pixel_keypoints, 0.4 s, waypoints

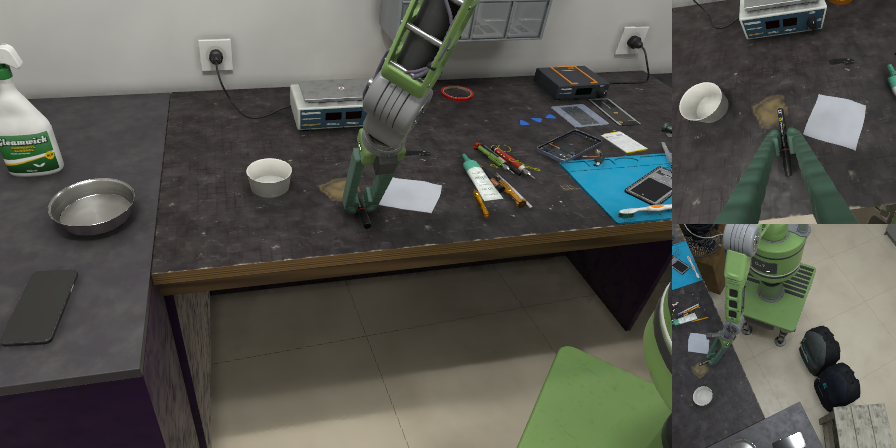R 49 -47 1037, -12 40 91, 98 -9 17, 13. Camera 632, 4 -78 -62

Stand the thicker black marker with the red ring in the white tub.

R536336450507393449520401447
